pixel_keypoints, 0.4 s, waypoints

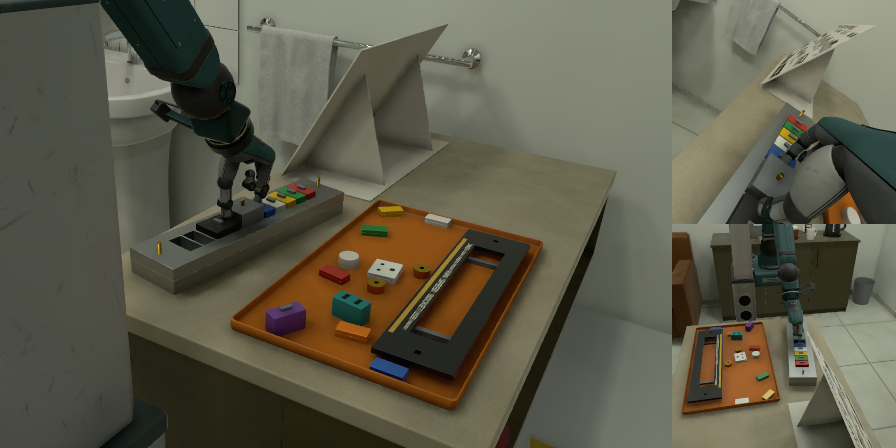R -139 -29 1004, -18 85 50, 62 -29 73, 30, tips 15 16 124, 15 77 125, 7 45 63. Base. Camera 475, 6 -90 -43

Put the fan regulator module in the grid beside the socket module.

R416360500394478498421462502t500497500i500507500m500499510 B500500500
